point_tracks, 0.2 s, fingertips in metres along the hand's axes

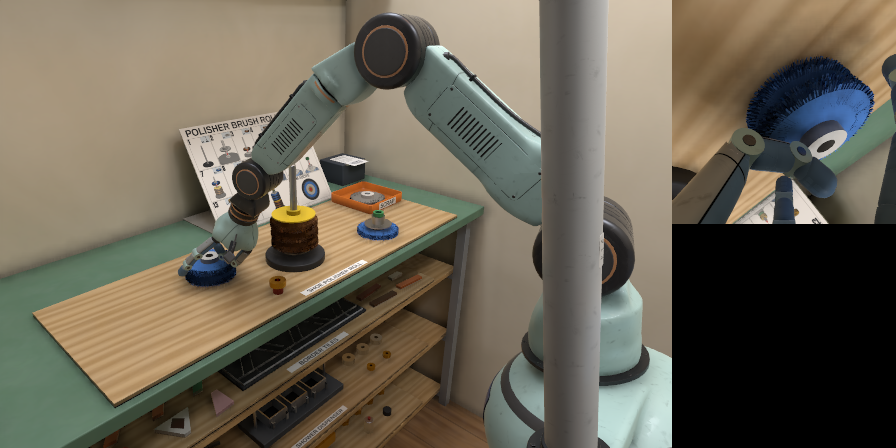R -245 95 1040, -40 73 55, -79 -58 21, 115, tips 0 27 99, 73 42 146, -73 42 146. Base. Camera 535, 0 -92 -40
0: (237.2, 226.3, 0.974)
1: (244.8, 285.9, 1.026)
2: (198.5, 248.5, 1.053)
3 thumb: (0.000, 0.027, 0.099)
4 index: (0.073, 0.042, 0.146)
5 middle: (-0.073, 0.042, 0.146)
base: (0.000, 0.000, 0.000)

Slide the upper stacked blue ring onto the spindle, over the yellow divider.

0: (237.2, 226.2, 0.973)
1: (244.0, 285.2, 1.026)
2: (199.2, 249.1, 1.053)
3 thumb: (0.000, 0.027, 0.098)
4 index: (0.069, 0.040, 0.147)
5 middle: (-0.068, 0.039, 0.147)
